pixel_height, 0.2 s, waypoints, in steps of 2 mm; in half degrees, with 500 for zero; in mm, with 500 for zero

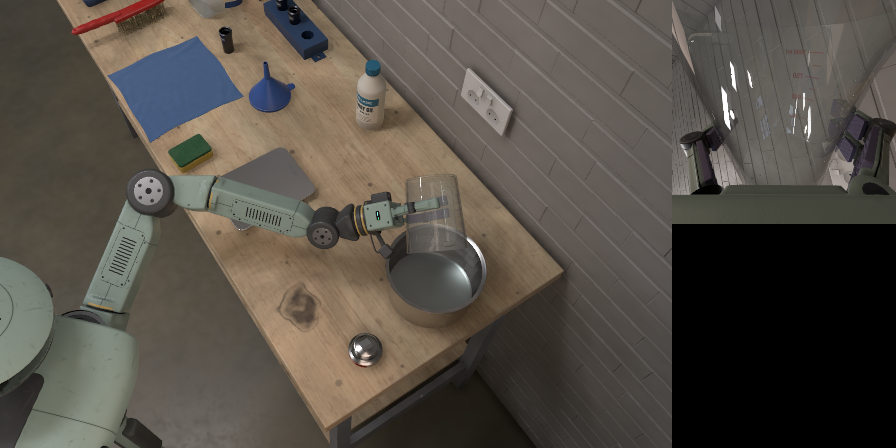R 202 1045 675, 94 -35 0, 30 83 47, 111. Camera 2198, 0 86 52, 100 1 0

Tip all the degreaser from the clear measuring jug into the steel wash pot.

R440201576494500500486
